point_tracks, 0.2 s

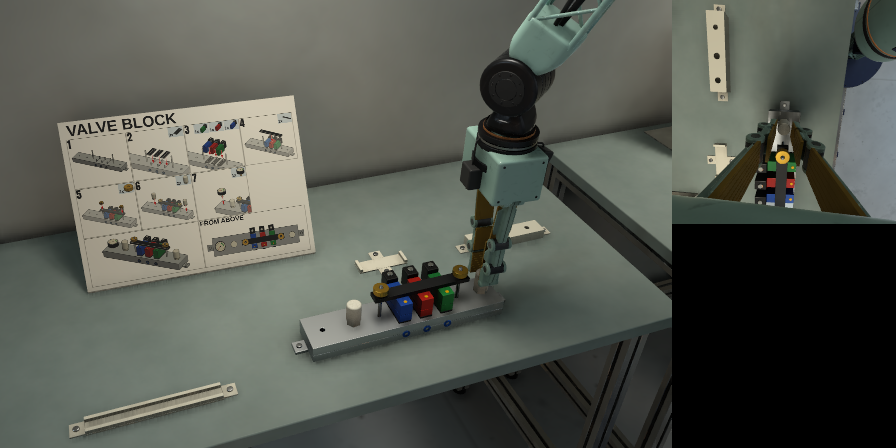R 251 71 1173, -2 82 58, 26 56 -79, 29. Camera 823, 1 -81 -58
0: (493.8, 206.3, 1.104)
1: (477.2, 256.5, 1.192)
2: (489.5, 273.9, 1.154)

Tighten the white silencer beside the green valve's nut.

0: (493.6, 206.2, 1.104)
1: (473.1, 257.8, 1.189)
2: (493.6, 272.6, 1.157)
